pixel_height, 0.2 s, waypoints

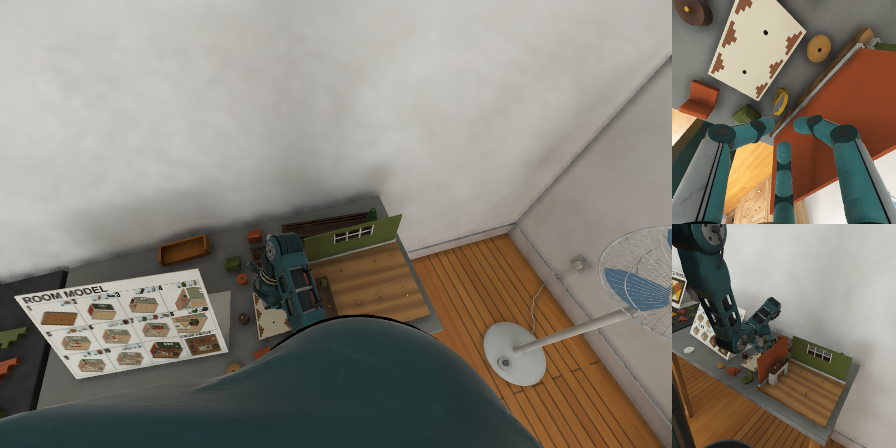R -125 785 261, 22 98 -4, 90 -18 39, 28, tips 0 -22 153, 19 11 152, -19 11 152. Base. Camera 922, 0 83 55, 100 0 0

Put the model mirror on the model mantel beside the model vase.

R293303119494499499499t500500499i500500500m500500500 B500500500
